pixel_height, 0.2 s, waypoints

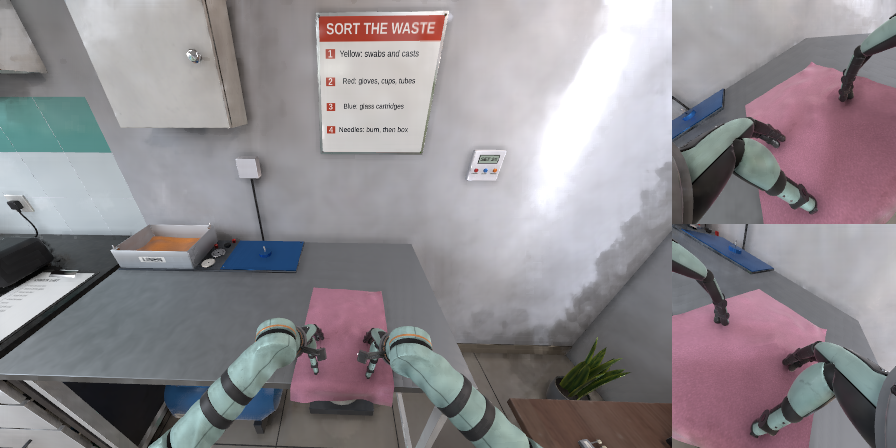R 82 581 333, -30 95 -4, 9 7 99, 77, tips 13 -5 104, 18 84 105, 4 85 105. L -48 581 343, 29 95 -8, -5 -6 -100, 77, tips 12 5 105, 18 -84 105, 4 -84 105. Base. Head 1 27. Camera 599, 0 50 87, 100 0 0

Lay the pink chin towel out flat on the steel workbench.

R366348016500502500501t500500500i500500500m500502500 L317346015499499500501t500500500i500501500m499498500 B500500500 E501500
